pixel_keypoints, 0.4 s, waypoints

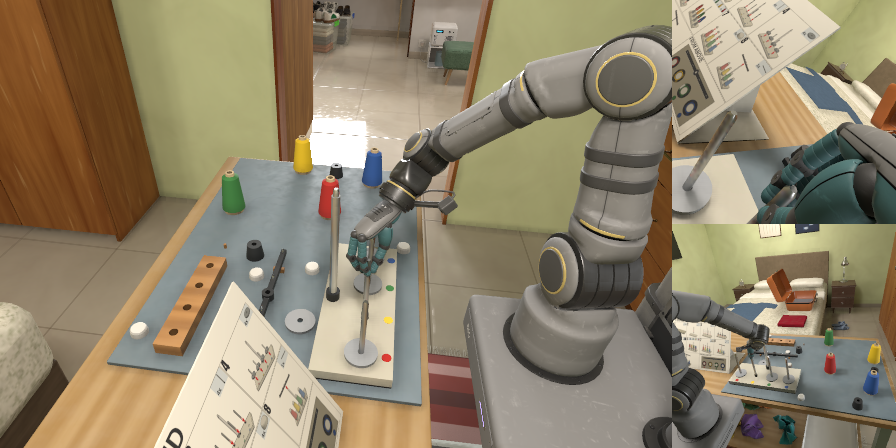R 56 76 753, -5 92 39, -88 15 -45, 1, tips 13 31 104, 18 45 105, 3 45 105. Base. Camera 662, 3 -81 -59

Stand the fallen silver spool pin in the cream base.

R536476511535572509527574512t500507498i499494497m501496498
